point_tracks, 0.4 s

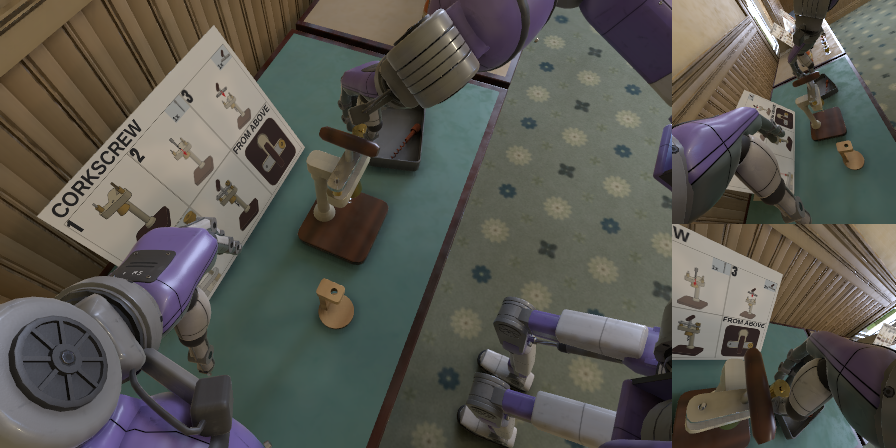R 39 -145 602, 3 47 88, -45 -78 43, 20, tips 15 29 124, 24 64 126, 6 64 125, -10 41 58. L -119 75 389, 3 47 88, -3 88 -47, 96, tips 15 12 123, 24 -105 124, 6 -106 125, -10 -40 66. Camera 702, -3 -47 -88
0: (363.6, 63.5, 0.496)
1: (367.0, 137.4, 0.593)
2: (354.5, 119.7, 0.610)
3: (0.015, 0.029, 0.124)
4: (0.024, 0.064, 0.126)
5: (0.006, 0.064, 0.125)
6: (-0.010, 0.041, 0.058)
10: (164.5, 249.0, 0.283)
11: (204.1, 360.4, 0.361)
12: (224.5, 245.5, 0.416)
13: (0.015, 0.012, 0.123)
14: (0.024, -0.105, 0.124)
15: (0.006, -0.106, 0.125)
16: (-0.010, -0.040, 0.066)

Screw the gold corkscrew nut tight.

0: (363.5, 64.2, 0.497)
1: (368.0, 139.3, 0.593)
2: (353.6, 118.6, 0.613)
3: (0.015, 0.025, 0.124)
4: (0.023, 0.066, 0.126)
5: (0.006, 0.068, 0.125)
6: (-0.010, 0.041, 0.059)
10: (165.1, 248.5, 0.282)
11: (204.6, 360.0, 0.361)
12: (225.0, 245.1, 0.415)
13: (0.015, 0.013, 0.123)
14: (0.024, -0.106, 0.125)
